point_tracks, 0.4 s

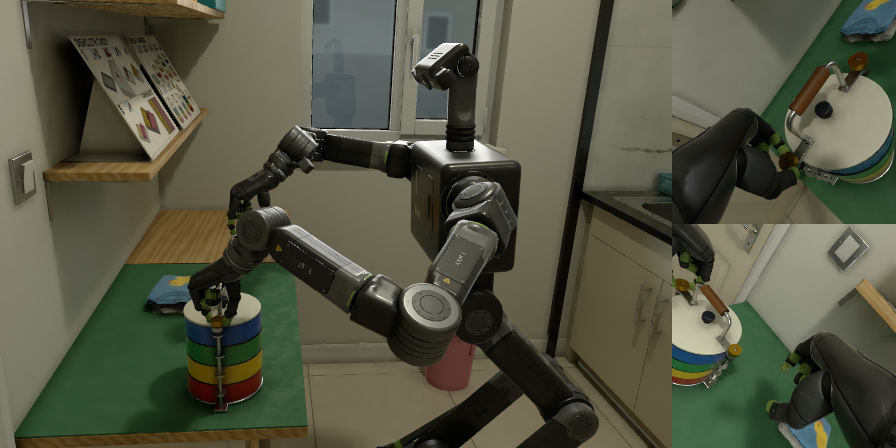R -202 12 1291, -15 96 24, -88 -2 -48, 26, tips 14 18 124, 15 75 126, 6 44 74, -10 41 66, -21 39 60. L -219 173 1062, -3 95 31, 94 14 -32, 9, tips 16 -29 124, 15 -63 125, 7 -45 62, -10 -43 56, -22 -42 51. Base. Camera 700, 3 -95 -31
0: (251.1, 176.1, 1.262)
1: (254.7, 228.5, 1.302)
2: (235.0, 228.2, 1.280)
3: (0.014, 0.018, 0.124)
4: (0.015, 0.075, 0.126)
5: (0.006, 0.044, 0.074)
6: (-0.010, 0.041, 0.066)
7: (-0.021, 0.039, 0.060)
10: (214.6, 256.2, 1.024)
11: (223.5, 318.1, 1.057)
12: (209.7, 315.1, 1.067)
13: (0.016, -0.029, 0.124)
14: (0.015, -0.063, 0.125)
15: (0.007, -0.045, 0.062)
16: (-0.010, -0.043, 0.056)
17: (-0.022, -0.042, 0.051)
base: (0.000, 0.000, 0.000)

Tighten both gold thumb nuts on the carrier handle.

0: (251.1, 176.1, 1.262)
1: (254.6, 228.5, 1.302)
2: (235.1, 228.2, 1.280)
4: (0.015, 0.075, 0.125)
10: (214.4, 256.1, 1.023)
11: (223.5, 317.8, 1.057)
12: (209.4, 315.3, 1.065)
13: (0.016, -0.028, 0.124)
14: (0.015, -0.064, 0.125)
16: (-0.010, -0.043, 0.055)
17: (-0.021, -0.042, 0.051)
